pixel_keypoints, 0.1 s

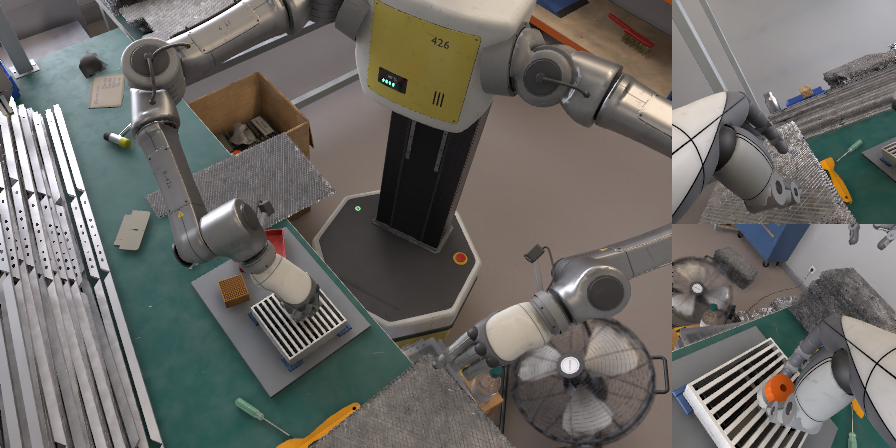R -72 156 1051, -2 58 82, 86 42 -28, 16, tips 15 29 134, 16 73 136, 7 49 67, -11 46 60. L 176 204 850, -54 54 65, 69 -16 71, 22, tips 14 -24 134, 17 -78 136, 7 -47 80, -11 -43 71. Base. Camera 1026, 2 -58 -82

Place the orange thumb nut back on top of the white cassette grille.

R459574500451615500471626501t500499500i500500500m500499501r500500500 L670647500621688502604704498t500500500i500500500m499500500r500500500 B500500500
